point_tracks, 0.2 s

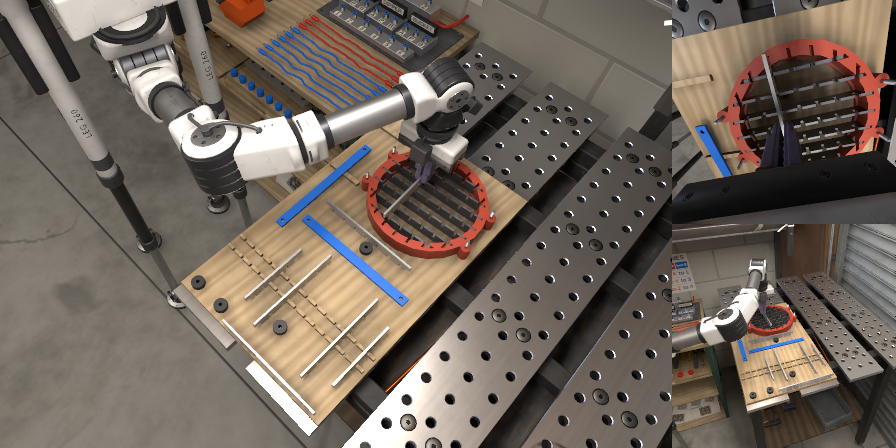R 166 -94 973, -1 52 85, 75 57 -34, 3. Base. Camera 859, 1 -52 -85
0: (433.9, 130.2, 0.871)
1: (417.7, 169.9, 0.977)
2: (427.7, 176.5, 0.969)
base: (0.000, 0.000, 0.000)

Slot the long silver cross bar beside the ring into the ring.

0: (433.0, 131.7, 0.874)
1: (417.7, 171.5, 0.980)
2: (426.2, 177.2, 0.973)
